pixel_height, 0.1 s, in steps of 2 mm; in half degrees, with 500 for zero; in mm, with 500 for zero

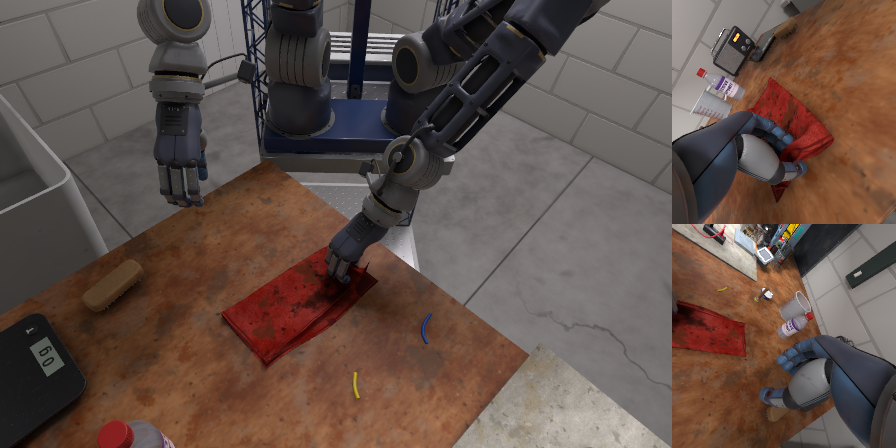R -174 420 416, 0 100 0, 1 0 -100, 37, tips 13 15 105, 17 64 105, 3 64 105, -11 65 102. L 43 602 414, -1 100 -1, 78 2 63, 25, tips 13 -18 105, 17 -56 105, 3 -55 105, -10 -55 102. Camera 1475, 4 76 64, 100 -5 0

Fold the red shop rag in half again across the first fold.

R197185527500500500501t500500500i500501500m500500500r500499500 L342265435500500500482t500494500i500504500m500504500r500505500
